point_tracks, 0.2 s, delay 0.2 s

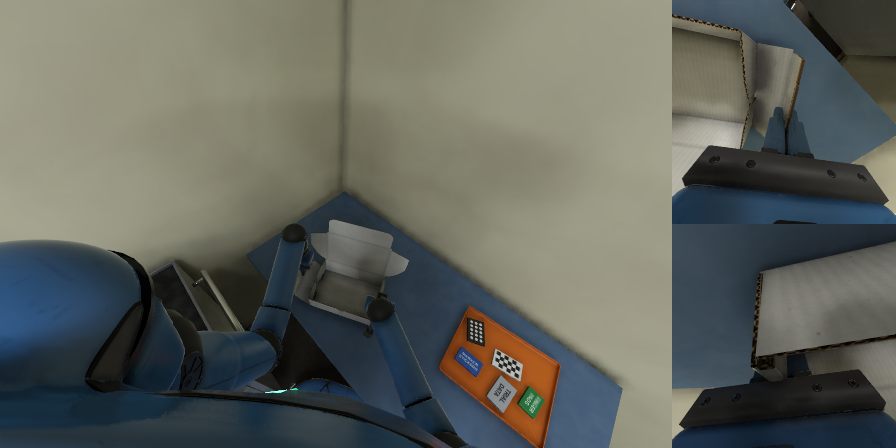R 161 299 884, 15 22 96, -95 -25 20, 13. L -130 177 892, -1 64 77, -95 -25 20, 7. Base. Camera 893, 0 -64 -77
0: (378.6, 306.1, 0.768)
1: (382.0, 303.6, 0.881)
2: (373.3, 300.8, 0.888)
10: (297.4, 252.6, 0.799)
11: (297.8, 268.5, 0.894)
12: (304.2, 270.6, 0.889)
base: (0.000, 0.000, 0.000)

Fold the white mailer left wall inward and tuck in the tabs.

0: (378.7, 308.6, 0.776)
1: (381.2, 304.6, 0.890)
2: (375.1, 302.5, 0.895)
10: (289.5, 252.2, 0.818)
11: (292.3, 268.6, 0.914)
12: (303.7, 271.5, 0.898)
